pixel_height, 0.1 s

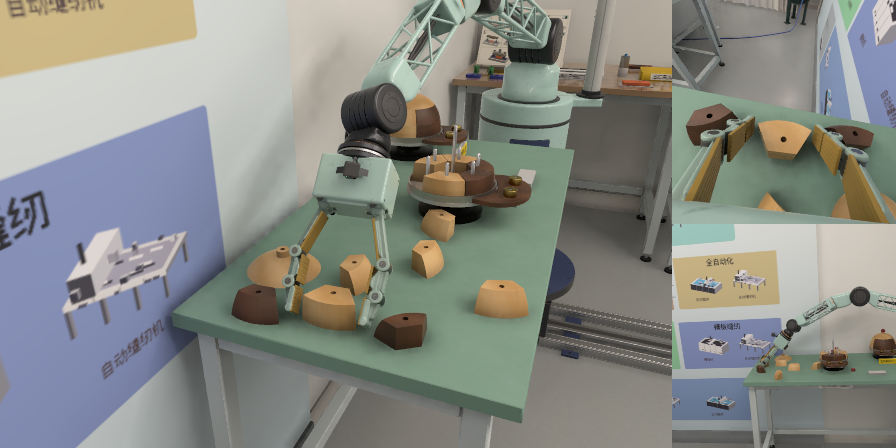R -21 482 720, -24 73 -64, -94 0 35, 107. Base. Camera 512, -1 43 90, 100 2 0

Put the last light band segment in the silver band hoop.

R328306030500499500500
